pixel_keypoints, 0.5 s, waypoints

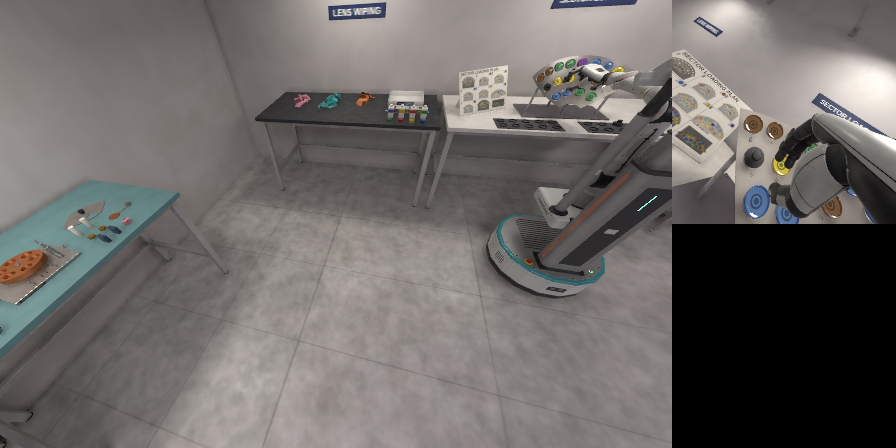R 1557 -936 1501, -1 -4 100, -24 -97 -5, 36, tips 21 38 176, 34 95 178, 9 95 178, -14 58 89, -30 55 81. Base. Camera 1618, -6 -68 -73

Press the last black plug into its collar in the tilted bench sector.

R780276467760306459760296471t500500500i500501500m500500500r500499504l500501503
